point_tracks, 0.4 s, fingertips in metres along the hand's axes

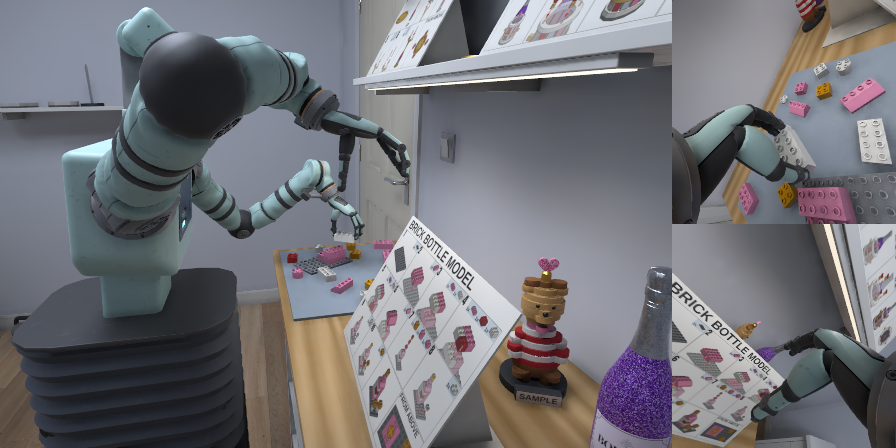R 56 -71 649, 23 97 5, 97 -22 -14, 81, tips 13 -10 103, 18 89 104, 3 89 105. L 29 31 1239, 2 96 29, -92 -10 39, 55, tips 13 -5 105, 18 -72 105, 4 -72 105. Base. Camera 504, -2 -96 -29
0: (354.0, 100.9, 0.644)
1: (340.0, 184.7, 0.657)
2: (403.4, 169.5, 0.642)
3 thumb: (0.013, -0.010, 0.103)
4 index: (0.018, 0.089, 0.104)
5 middle: (0.003, 0.089, 0.105)
10: (344.2, 193.9, 1.204)
11: (333.2, 232.2, 1.253)
12: (356.5, 234.9, 1.225)
13 thumb: (0.013, -0.005, 0.105)
14 index: (0.018, -0.072, 0.105)
15 middle: (0.004, -0.072, 0.105)
base: (0.000, 0.000, 0.000)

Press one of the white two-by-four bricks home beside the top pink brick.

0: (353.9, 100.9, 0.643)
1: (340.0, 184.8, 0.657)
2: (403.4, 169.6, 0.642)
10: (339.3, 192.0, 1.221)
11: (328.2, 230.9, 1.260)
12: (351.6, 231.5, 1.251)
13 thumb: (0.013, -0.007, 0.105)
14 index: (0.018, -0.070, 0.105)
15 middle: (0.004, -0.071, 0.105)
